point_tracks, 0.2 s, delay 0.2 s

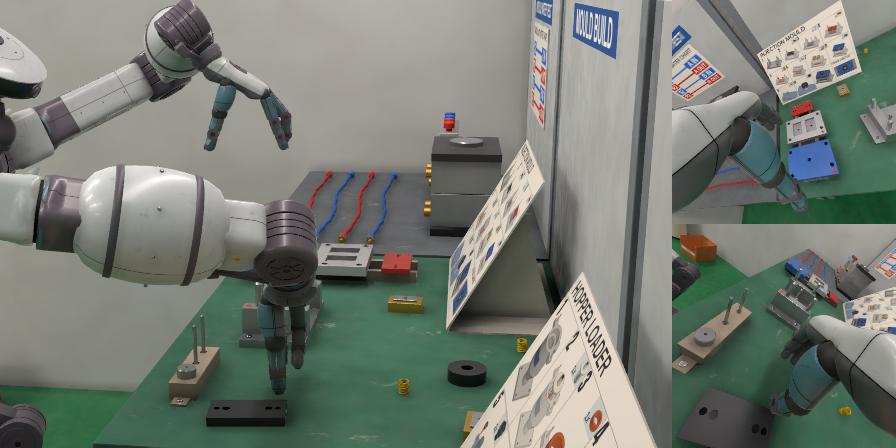R -76 207 1364, 0 97 26, 8 -26 96, 68, tips 22 14 153, 30 102 155, 6 102 154. L -175 -162 1859, 0 97 25, -99 4 -12, 119, tips 21 14 152, 30 -130 154, 6 -130 154. Camera 1381, -1 -97 -25
0: (281.0, 287.4, 1.333)
1: (278.0, 378.9, 1.322)
2: (286.1, 354.3, 1.406)
3: (0.022, 0.014, 0.153)
4: (0.030, 0.102, 0.155)
5: (0.006, 0.102, 0.154)
10: (244.1, 79.2, 1.830)
11: (210.3, 141.5, 1.851)
12: (281.2, 139.7, 1.868)
13: (0.021, 0.014, 0.152)
14: (0.030, -0.130, 0.154)
15: (0.006, -0.130, 0.154)

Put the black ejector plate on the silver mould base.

0: (263.7, 287.4, 1.296)
1: (261.8, 381.7, 1.285)
2: (268.7, 356.1, 1.370)
4: (0.030, 0.102, 0.154)
5: (0.006, 0.102, 0.155)
